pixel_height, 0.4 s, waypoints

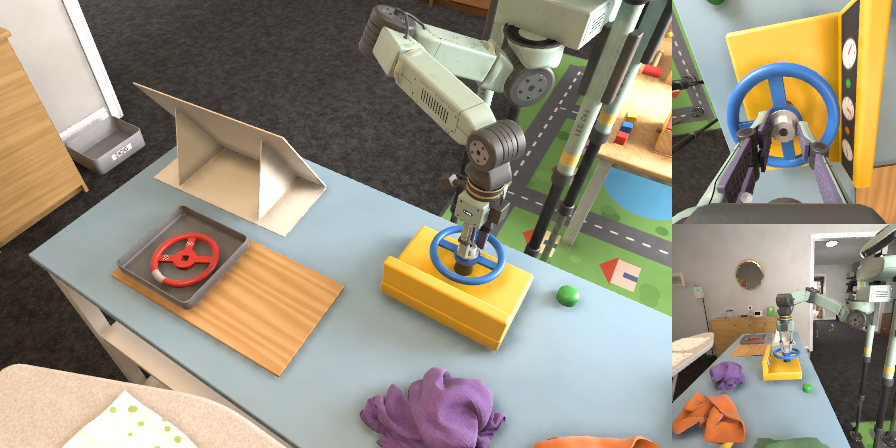R 246 763 638, 1 100 0, -69 1 -73, 31. Base. Camera 890, -2 74 67, 100 2 0

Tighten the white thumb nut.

R469242127500500500509 B500500500
